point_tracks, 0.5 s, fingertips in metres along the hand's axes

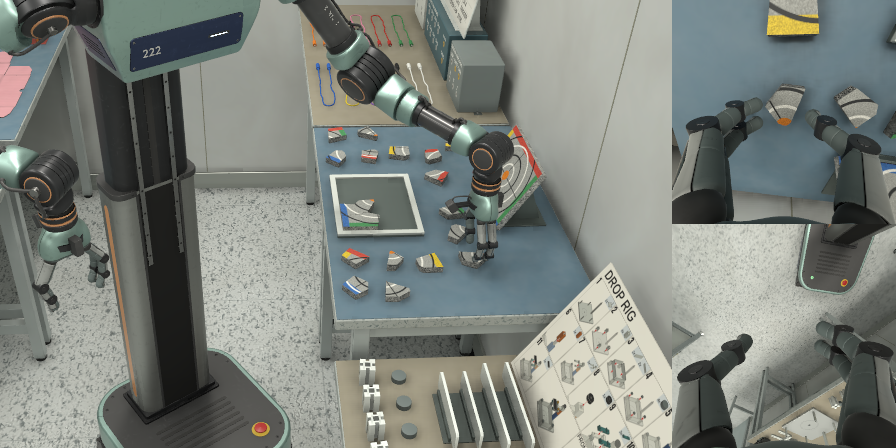R -455 115 1424, -2 80 60, 64 -45 62, 70, tips 0 -44 146, 12 43 147, -12 43 147. L 302 48 1765, -3 81 58, -22 -57 79, 47, tips 0 33 145, 12 -31 147, -12 -32 147. Base. Camera 1111, 4 -81 -59
0: (61.7, 234.4, 1.352)
1: (52.0, 302.0, 1.396)
2: (95.5, 276.2, 1.452)
3 thumb: (0.000, -0.044, 0.146)
4 index: (0.012, 0.043, 0.147)
5 middle: (-0.012, 0.043, 0.147)
10: (482.4, 199.2, 1.696)
11: (469.2, 236.3, 1.792)
12: (480.3, 254.7, 1.739)
13 thumb: (0.000, 0.033, 0.145)
14 index: (0.012, -0.031, 0.147)
15 middle: (-0.012, -0.032, 0.147)
base: (0.000, 0.000, 0.000)

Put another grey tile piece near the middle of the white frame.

0: (61.6, 234.3, 1.352)
1: (51.8, 302.0, 1.396)
2: (95.4, 276.1, 1.452)
10: (481.1, 203.5, 1.704)
11: (468.2, 240.3, 1.800)
12: (479.4, 258.8, 1.746)
13 thumb: (0.000, 0.033, 0.146)
14 index: (0.012, -0.032, 0.147)
